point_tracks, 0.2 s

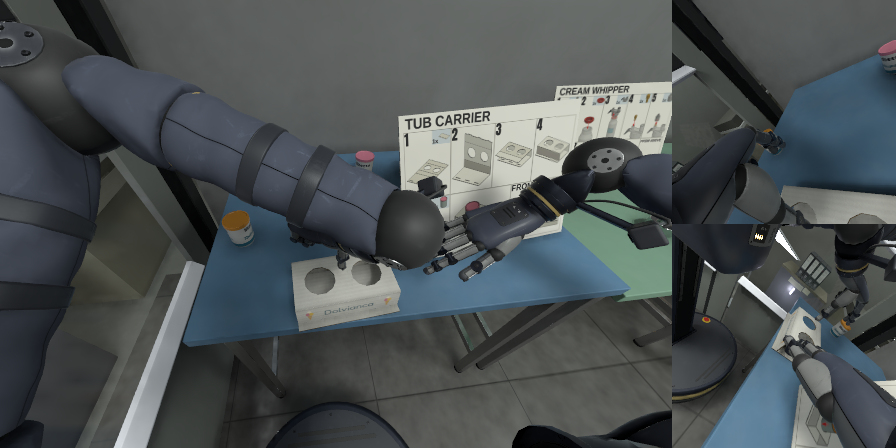R 249 78 436, -2 70 71, -99 8 -11, 30, tips 55 104 74, 27 144 97, 4 153 102, -18 145 98, -40 123 85. L -26 31 423, -15 53 83, 67 68 -31, 95, tips 15 8 124, 23 -102 125, 6 -102 125, -10 -40 66, -21 -39 60. Base. Camera 438, 0 -70 -71
0: (505.2, 218.8, 0.351)
1: (483.0, 264.1, 0.439)
2: (458.0, 266.9, 0.433)
3: (0.055, 0.104, 0.074)
4: (0.027, 0.144, 0.097)
5: (0.004, 0.153, 0.102)
6: (-0.018, 0.145, 0.098)
7: (-0.040, 0.123, 0.085)
10: (329.1, 198.6, 0.323)
11: (342.2, 263.6, 0.405)
12: (300.6, 218.5, 0.441)
13: (0.015, 0.008, 0.124)
14: (0.023, -0.102, 0.125)
15: (0.006, -0.102, 0.125)
16: (-0.010, -0.040, 0.066)
17: (-0.021, -0.039, 0.060)
base: (0.000, 0.000, 0.000)

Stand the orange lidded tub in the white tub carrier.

0: (505.0, 218.4, 0.351)
1: (482.9, 263.8, 0.439)
2: (457.9, 266.6, 0.433)
6: (-0.018, 0.144, 0.098)
10: (315.8, 194.5, 0.325)
11: (333.8, 257.7, 0.408)
12: (288.8, 222.1, 0.436)
13: (0.015, 0.005, 0.125)
14: (0.023, -0.100, 0.126)
15: (0.006, -0.100, 0.126)
16: (-0.010, -0.040, 0.065)
17: (-0.021, -0.040, 0.060)
base: (0.000, 0.000, 0.001)
